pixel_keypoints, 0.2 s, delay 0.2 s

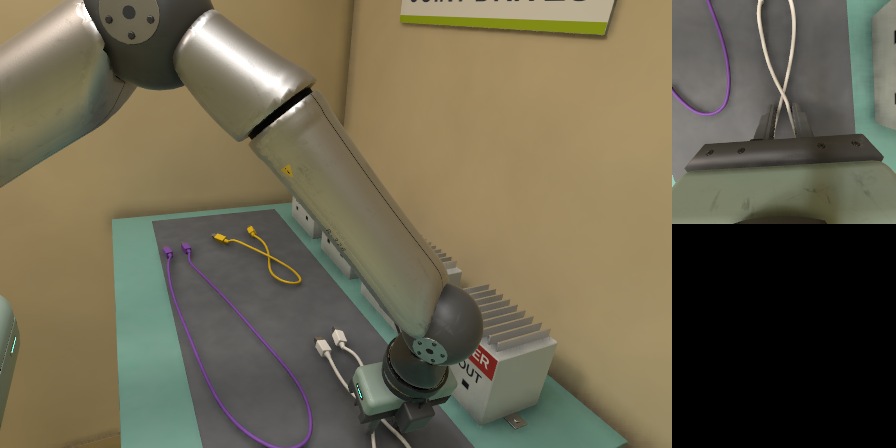R 58 254 579, -19 71 67, 93 -8 35, 24. Camera 484, 8 -91 -41

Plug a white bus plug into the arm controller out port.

R573703487529779489559768489
